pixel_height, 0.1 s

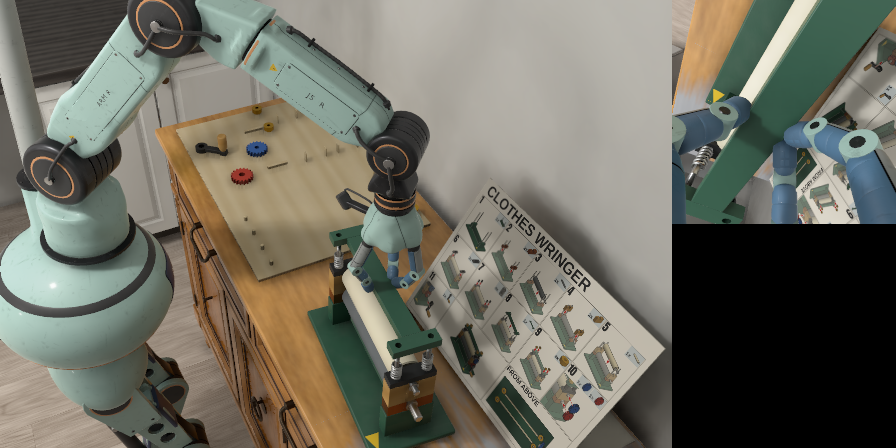R 88 834 798, 0 100 -3, 92 1 39, 21, tips 0 -34 146, 2 8 143, -11 7 142. Base. Camera 1061, 0 67 74, 100 -1 0

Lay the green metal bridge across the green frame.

R388278227500500500485t500531486i499477492m502484494 B500500500
